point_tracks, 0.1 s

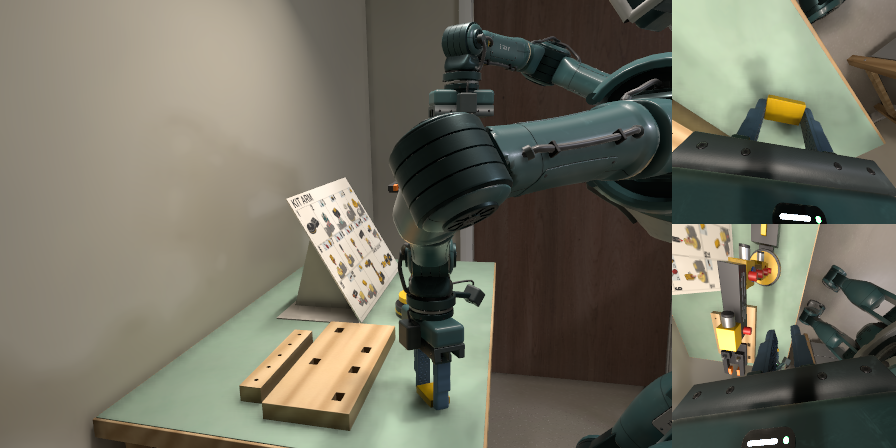R 233 -128 973, 0 99 15, 100 -1 8, 20. L 142 248 765, 4 98 18, 29 16 -94, 47. Base. Camera 1164, -5 -98 -18
0: (460.2, 90.2, 0.955)
1: (447.7, 155.4, 0.972)
2: (468.3, 155.3, 0.975)
10: (430.0, 313.3, 0.743)
11: (441.6, 401.0, 0.733)
12: (420.6, 379.6, 0.797)
base: (0.000, 0.000, 0.000)

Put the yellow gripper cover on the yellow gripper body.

0: (476.0, 96.2, 0.988)
1: (465.5, 159.4, 1.002)
2: (484.0, 158.8, 1.011)
10: (430.0, 313.4, 0.743)
11: (439.9, 399.4, 0.738)
12: (422.0, 381.2, 0.792)
